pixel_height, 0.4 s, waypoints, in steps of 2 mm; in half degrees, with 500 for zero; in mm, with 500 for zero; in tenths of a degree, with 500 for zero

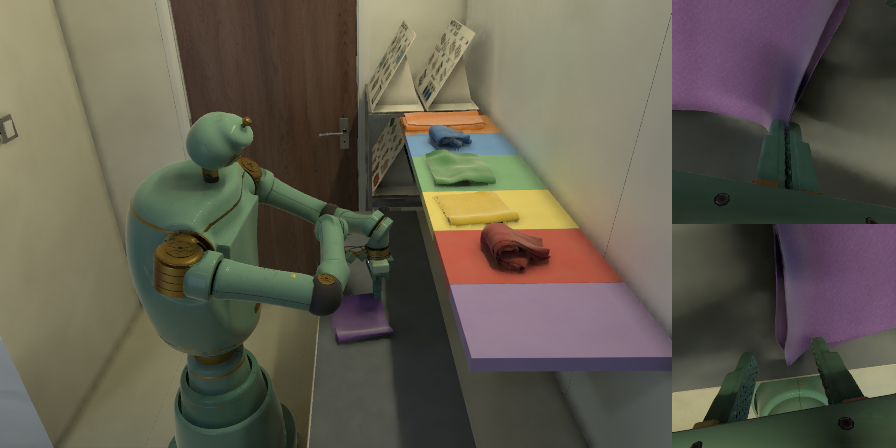R -30 872 1144, 2 100 -8, 11 -8 -99, 50. L 89 870 1140, -1 99 -14, -11 14 98, 2. Base. Camera 1767, -2 49 87, 100 3 0

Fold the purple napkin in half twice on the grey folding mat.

R335297443483500498500 L376293448500500500501 B500500500
